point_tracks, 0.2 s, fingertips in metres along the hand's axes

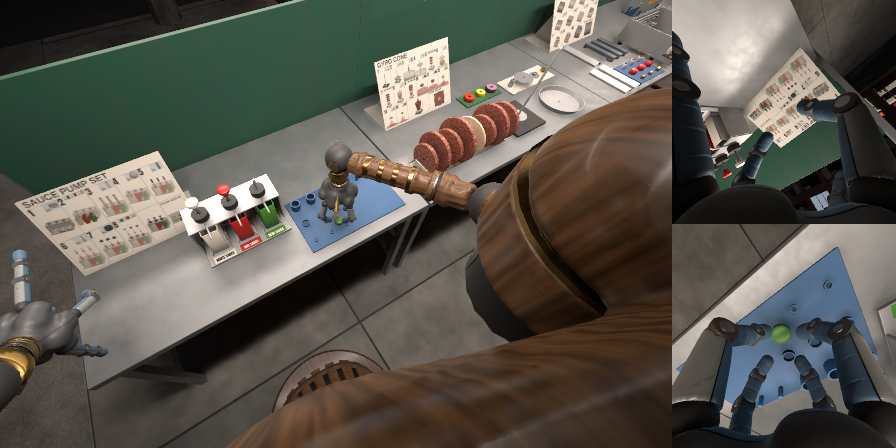R 7 -41 1064, -1 52 86, -65 -65 39, 54, tips 0 -37 179, 37 0 179, 0 37 178, -37 0 179. L -642 191 690, -38 -22 90, -87 43 -26, 57, tips 0 39 179, 146 0 158, 0 -38 179, -145 0 158. Base. Camera 1773, 0 -52 -86
0: (337.3, 191.9, 0.961)
1: (343.5, 218.2, 1.049)
2: (330.3, 205.4, 1.078)
3 thumb: (0.000, -0.037, 0.179)
4 index: (0.037, 0.000, 0.179)
5 middle: (0.000, 0.037, 0.178)
6 ring: (-0.037, 0.000, 0.179)
10: (39.1, 330.9, 0.582)
11: (48.4, 311.3, 0.680)
12: (84.1, 295.1, 0.700)
13 thumb: (0.000, 0.039, 0.179)
14 index: (0.146, 0.000, 0.158)
15 middle: (0.000, -0.038, 0.179)
16 ring: (-0.145, 0.000, 0.158)
base: (0.000, 0.000, 0.000)

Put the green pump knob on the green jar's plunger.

0: (338.3, 194.6, 0.975)
1: (344.5, 220.4, 1.063)
2: (331.4, 207.6, 1.092)
10: (39.1, 330.8, 0.582)
11: (48.2, 311.2, 0.680)
12: (84.1, 294.9, 0.700)
15 middle: (0.000, -0.039, 0.179)
16 ring: (-0.146, 0.000, 0.158)
